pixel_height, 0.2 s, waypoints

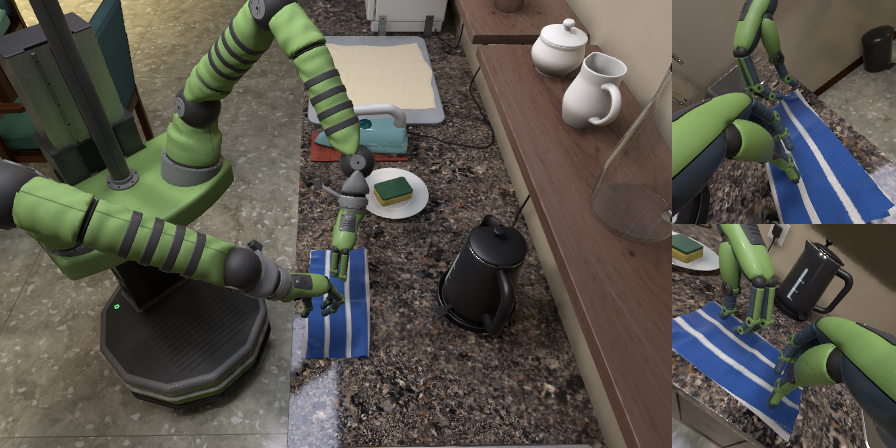R -40 912 543, 9 99 4, 98 -10 18, 27, tips 15 20 147, 23 62 144, 6 61 144. L 21 930 674, -1 100 -7, 13 7 99, 25, tips 15 -21 147, 23 -61 144, 6 -61 144. Camera 991, 1 76 65, 100 -1 0

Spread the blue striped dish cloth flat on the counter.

R312297082498521505499t500500500i500500500m500500500 L347257060506515501499t500500500i500500500m500500500
